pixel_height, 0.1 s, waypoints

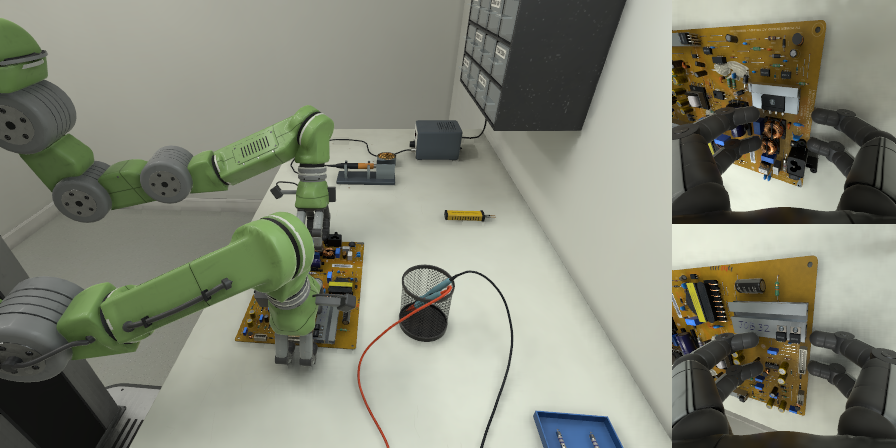R -72 496 412, 5 94 33, -11 33 -94, 50, tips 18 -32 131, 18 33 130, -18 33 130, -18 -32 131. L -69 495 639, -3 95 -32, 11 32 94, 51, tips 18 35 131, 18 -32 131, -18 -32 131, -18 34 131. Camera 504, -2 56 83, 100 4 0

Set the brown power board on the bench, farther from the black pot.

R305328006500500499498t500500500i500499500m500499501r500500500 L313249006498500500485t500495500i500500500m500501500r500498500
